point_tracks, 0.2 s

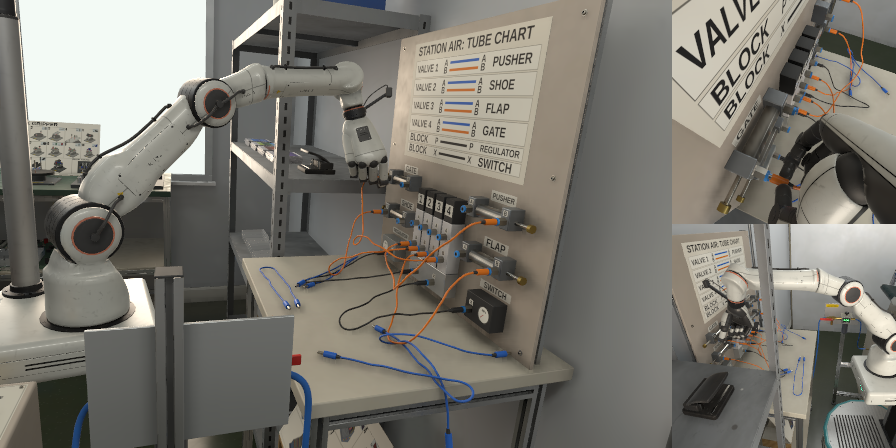R 113 -122 1348, 11 68 72, 26 68 -68, 0, tips 25 54 154, 28 81 156, 9 62 92, -14 58 82, -31 59 75. Base. Camera 1311, 8 -97 -24
0: (371.8, 147.7, 1.261)
1: (373.0, 178.6, 1.355)
2: (375.2, 182.9, 1.341)
3: (0.025, 0.054, 0.154)
4: (0.028, 0.081, 0.156)
5: (0.009, 0.062, 0.092)
6: (-0.014, 0.058, 0.082)
7: (-0.031, 0.059, 0.075)
base: (0.000, 0.000, 0.000)

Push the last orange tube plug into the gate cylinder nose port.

0: (372.3, 147.3, 1.263)
1: (373.5, 178.2, 1.356)
2: (375.7, 182.5, 1.343)
3: (0.027, 0.070, 0.145)
4: (0.029, 0.063, 0.146)
5: (0.009, 0.063, 0.090)
6: (-0.015, 0.059, 0.081)
7: (-0.030, 0.059, 0.073)
